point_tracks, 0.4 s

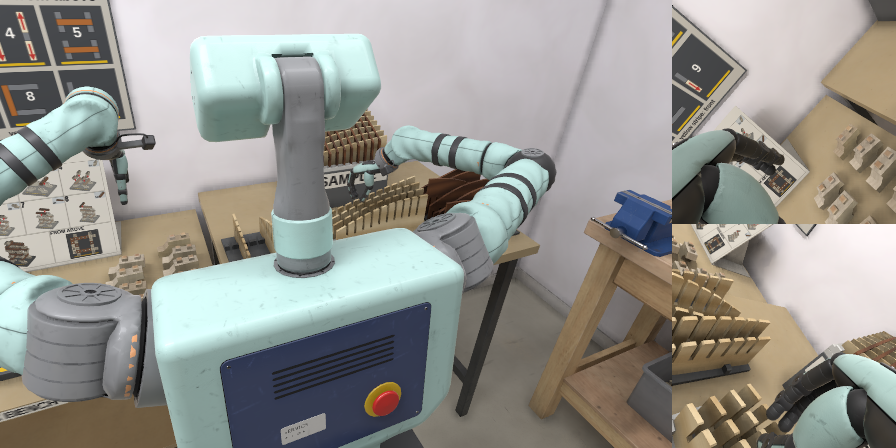R 59 -73 1110, -15 86 49, -79 -40 47, 12, tips 13 27 104, 18 51 105, 3 52 105. L -422 -70 840, -4 85 52, 40 49 -77, 81, tips 13 10 103, 18 -89 104, 3 -89 105. Base. Camera 658, 4 -85 -52
0: (365.6, 152.0, 1.050)
1: (362.2, 197.3, 1.102)
2: (352.5, 192.8, 1.117)
3: (0.013, 0.027, 0.104)
4: (0.018, 0.051, 0.105)
5: (0.003, 0.052, 0.105)
10: (108.1, 129.1, 0.778)
11: (122.7, 198.9, 0.801)
12: (122.1, 177.3, 0.879)
13: (0.013, 0.010, 0.103)
14: (0.018, -0.089, 0.104)
15: (0.003, -0.089, 0.105)
base: (0.000, 0.000, 0.000)

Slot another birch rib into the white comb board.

0: (346.2, 155.0, 1.042)
1: (345.5, 199.9, 1.097)
2: (334.3, 196.8, 1.105)
5: (0.003, 0.051, 0.105)
10: (108.1, 129.2, 0.778)
11: (122.9, 198.9, 0.802)
12: (122.2, 177.3, 0.879)
